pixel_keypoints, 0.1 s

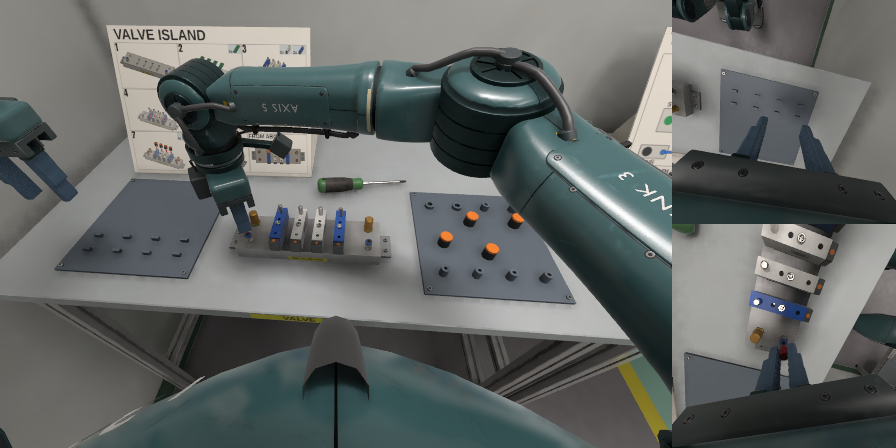R -156 -5 477, 0 67 74, 43 67 -61, 11. L -409 -48 406, 0 66 75, -100 -5 5, 45. Base. Head 0 48. Camera 425, 0 -67 -74

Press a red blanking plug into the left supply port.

R385405500405488493407500507 L137326500 B500500500
